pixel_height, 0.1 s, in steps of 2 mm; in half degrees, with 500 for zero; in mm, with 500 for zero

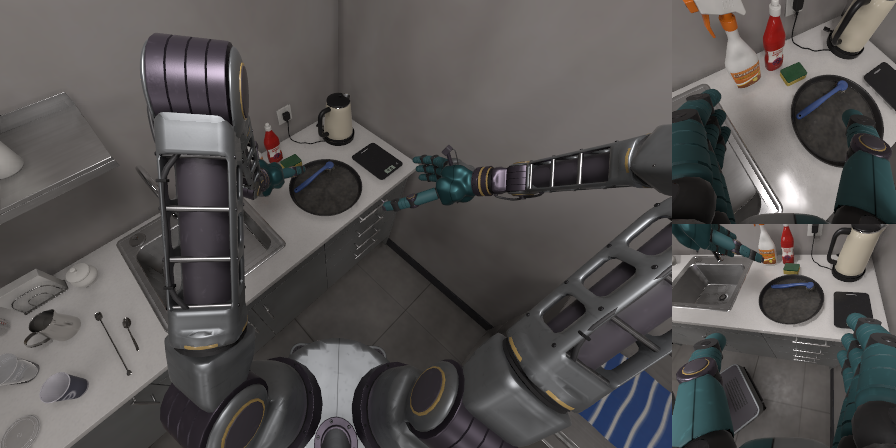R 248 756 635, -67 60 44, 60 9 79, 202, tips 0 -119 232, 37 116 235, 0 116 235, -37 116 235. L -258 848 774, -1 68 73, 99 -10 11, 202, tips 0 119 232, 37 -117 235, 0 -117 235, -37 -117 235. Camera 1968, 0 85 53, 100 0 0

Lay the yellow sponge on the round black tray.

R406185606500500500500 L275170557500492504500t500500500i500500500m500500500r500500500
